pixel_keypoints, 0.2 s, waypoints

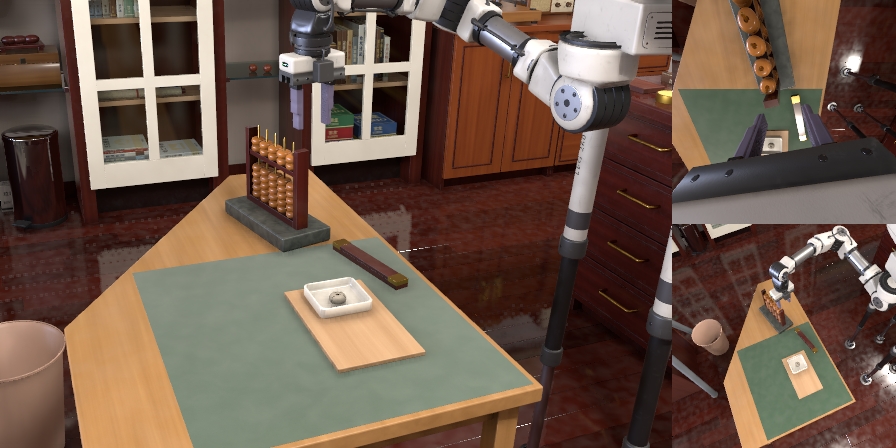R -43 -190 1397, -2 91 40, 82 -22 53, 50. Base. Camera 631, 3 -92 -40

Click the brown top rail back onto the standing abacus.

R494270485476374485508365485 B500500500
